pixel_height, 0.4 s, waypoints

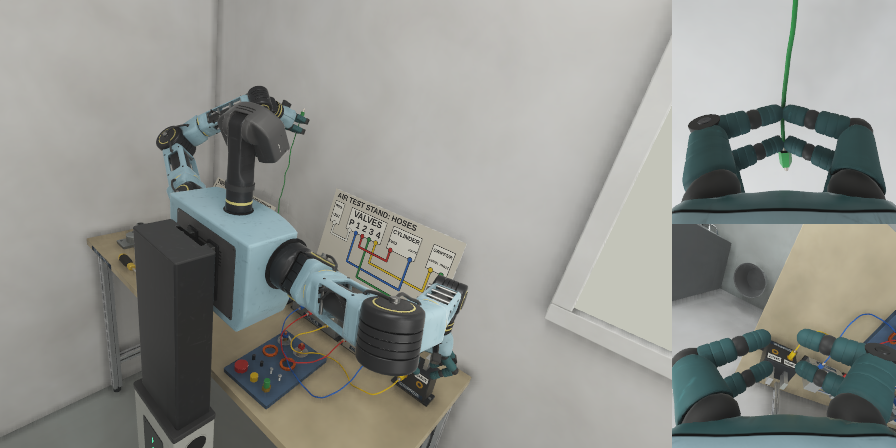R 305 635 681, 0 100 0, -98 0 22, 22, tips 19 -19 109, 19 19 109, -19 19 109, -19 -19 109. L -93 241 1394, 55 41 73, -80 1 60, 0, tips 19 6 110, 19 -8 110, -19 -7 110, -19 8 110. Base. Camera 856, 6 39 92, 99 -15 0

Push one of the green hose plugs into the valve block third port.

R422372221500500500501t500500500i500501500m500500500r500500500 L300116653507510496501t500496497i500506496m500504496r500495496 B500500500
